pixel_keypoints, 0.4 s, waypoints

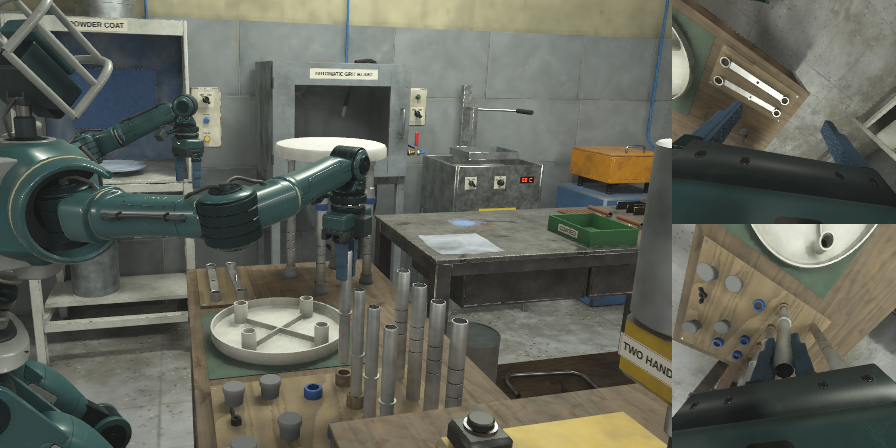R 19 91 1145, -2 97 25, 50 -20 84, 21. L -420 -123 1704, -2 97 25, -59 -21 78, 110. Base. Camera 607, 2 -97 -25

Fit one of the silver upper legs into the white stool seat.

R502447543498538549503534534 L351371500
